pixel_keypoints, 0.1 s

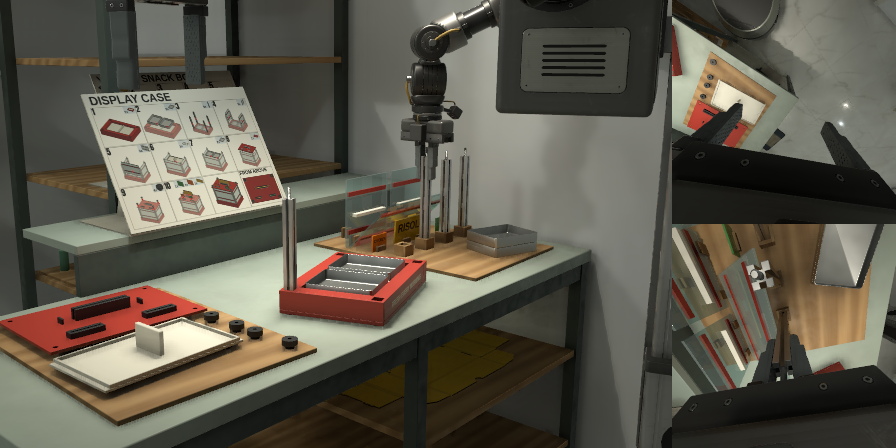R 201 -112 1749, 0 98 22, 75 14 -64, 18. L -180 -156 818, 0 98 22, -38 20 -90, 110. Base. Camera 454, 0 -98 -22

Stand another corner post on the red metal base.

R591333497585413494593414500 L322118499
